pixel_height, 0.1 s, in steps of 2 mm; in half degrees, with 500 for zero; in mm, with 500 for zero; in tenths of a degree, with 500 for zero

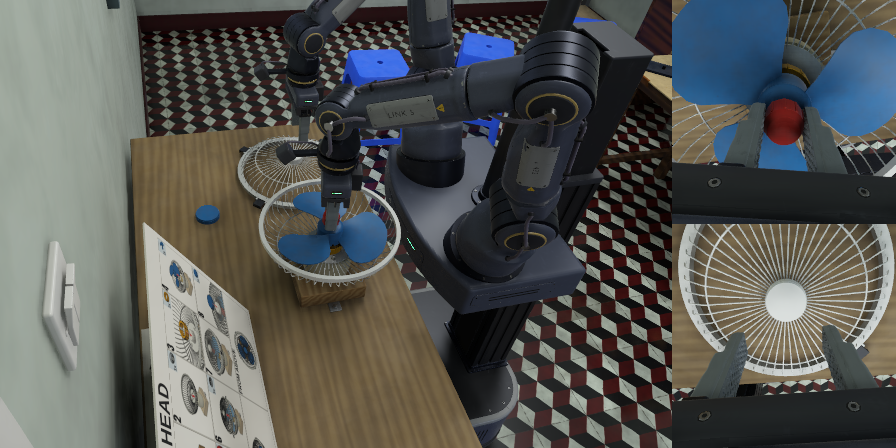R -18 746 1061, 0 100 -1, -27 0 96, 59. L 52 707 741, 0 100 0, -3 0 100, 29. Base. Camera 1678, 6 70 71, 100 -9 0

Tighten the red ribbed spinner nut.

R299128466 L330216485500516500496 B500500500
